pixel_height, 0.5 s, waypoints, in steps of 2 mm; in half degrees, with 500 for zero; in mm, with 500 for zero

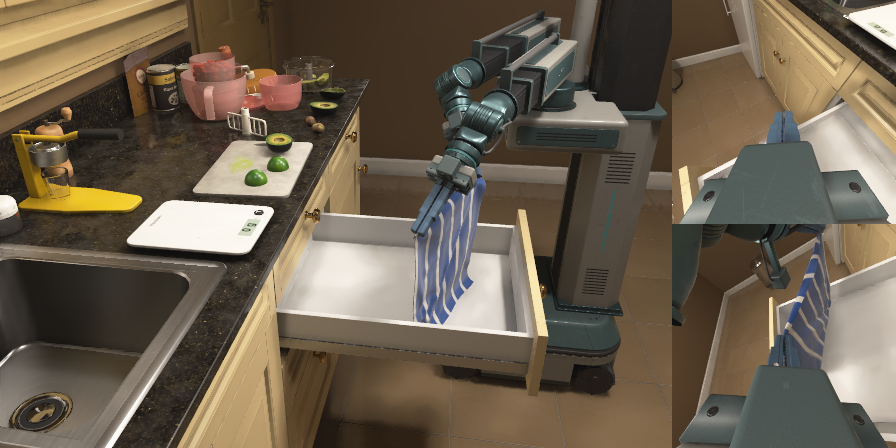R 280 510 1155, 9 59 -80, -80 52 29, 2. L 138 517 932, -53 62 -58, -79 -13 59, 2. Camera 1420, -1 48 88, 100 3 0

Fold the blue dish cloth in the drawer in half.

R470175450506500500502 L415228448504501497502
